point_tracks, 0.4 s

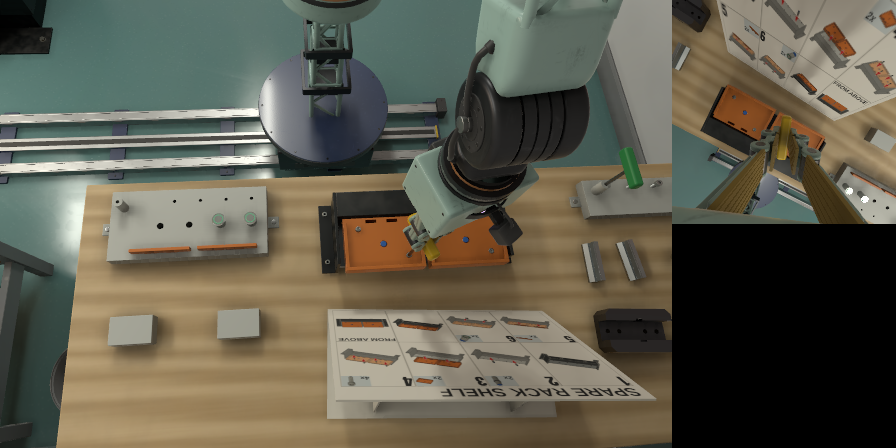R 142 17 718, -5 33 94, -91 38 -19, 17. Base. Camera 871, 6 -32 -94
0: (445.7, 206.1, 0.605)
1: (434.1, 229.3, 0.721)
2: (414.0, 238.2, 0.714)
base: (0.000, 0.000, 0.000)

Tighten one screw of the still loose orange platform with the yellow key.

0: (447.5, 206.9, 0.597)
1: (428.5, 228.5, 0.714)
2: (421.3, 237.9, 0.708)
